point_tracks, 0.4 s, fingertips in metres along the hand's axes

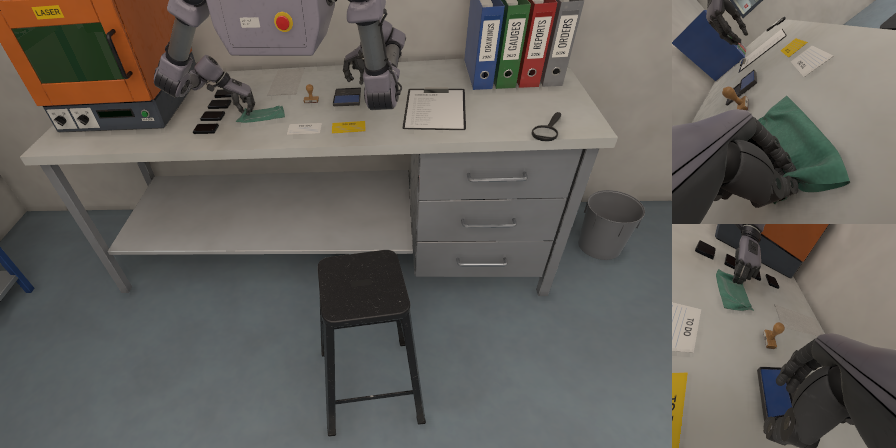R 74 -548 1727, 9 74 67, -74 -40 54, 38, tips 15 20 124, 23 73 125, 5 74 126, -11 40 66, -27 38 60. L -367 -458 1862, 10 73 67, -99 9 5, 0, tips 15 -37 125, 21 -53 125, 5 -52 126, -11 -40 66, -27 -37 60. Base. Camera 1773, -9 -74 -67
0: (352.6, 47.0, 1.647)
1: (360.6, 80.3, 1.712)
2: (348.8, 76.7, 1.743)
3 thumb: (0.015, 0.020, 0.124)
4 index: (0.023, 0.073, 0.125)
5 middle: (0.005, 0.074, 0.126)
6 ring: (-0.011, 0.040, 0.066)
7 little: (-0.027, 0.038, 0.060)
10: (237.9, 83.2, 1.781)
11: (242.7, 111.1, 1.863)
12: (247.6, 110.6, 1.862)
13 thumb: (0.015, -0.037, 0.125)
14 index: (0.021, -0.053, 0.125)
15 middle: (0.005, -0.052, 0.126)
16 ring: (-0.011, -0.040, 0.066)
17 little: (-0.027, -0.037, 0.060)
base: (0.000, 0.000, 0.000)

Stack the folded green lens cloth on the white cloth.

0: (352.6, 47.0, 1.647)
1: (360.5, 80.3, 1.712)
2: (348.8, 76.8, 1.743)
4 index: (0.023, 0.074, 0.125)
5 middle: (0.005, 0.073, 0.126)
6 ring: (-0.011, 0.041, 0.066)
10: (238.3, 83.3, 1.781)
11: (243.0, 111.2, 1.862)
12: (247.9, 110.6, 1.861)
13 thumb: (0.017, -0.056, 0.120)
14 index: (0.020, -0.042, 0.123)
15 middle: (0.005, -0.042, 0.123)
16 ring: (-0.011, -0.041, 0.065)
17 little: (-0.027, -0.037, 0.059)
